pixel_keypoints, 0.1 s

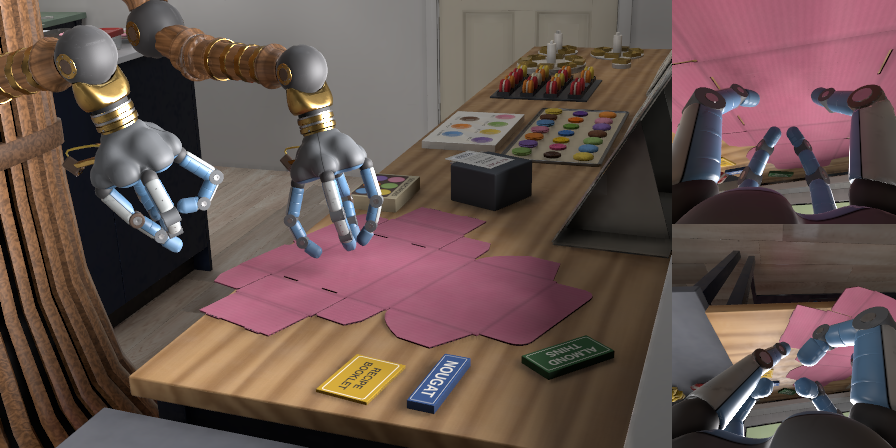R -232 23 1374, 36 87 33, 86 -45 25, 14, tips 0 0 179, 35 0 132, 0 34 132, -34 0 132. L 22 23 1572, 27 96 10, 11 -13 98, 64, tips 0 64 180, 59 0 179, 0 -20 179, -19 0 179. Base. Camera 1411, -5 -94 -34

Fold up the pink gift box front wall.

R309408535337521534355508530i500500500m500500500r500500500 L502413499523514497517525500t500500500i500501500m500500500r500500500 B500500500
